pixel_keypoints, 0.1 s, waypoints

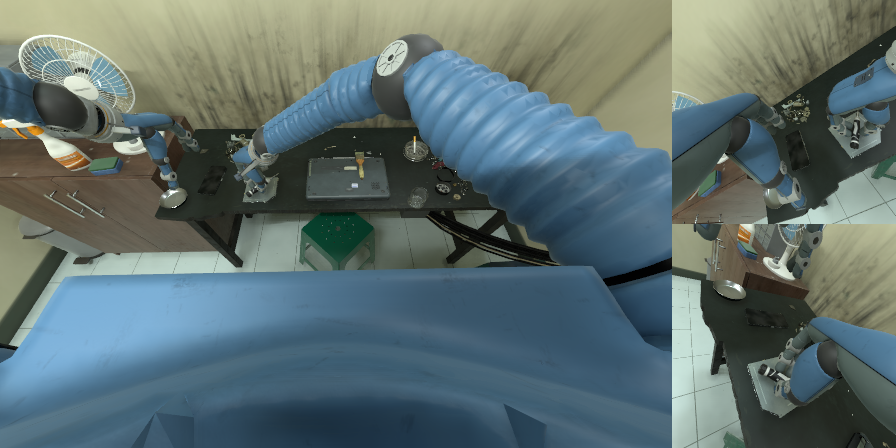R -315 -158 901, -2 51 86, -71 -61 35, 18, tips 27 51 198, 42 95 199, 11 96 199, -19 69 90. L -509 -201 738, 0 52 86, 2 86 -52, 146, tips 26 11 198, 42 -161 200, 11 -161 200, -18 -64 106. Camera 1488, 1 -51 -86

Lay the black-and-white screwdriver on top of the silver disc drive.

R412408503423443505420438500t501512497i499494498m500496498r500500500 L321361500337434504353384497t500500500m500500500r500500500
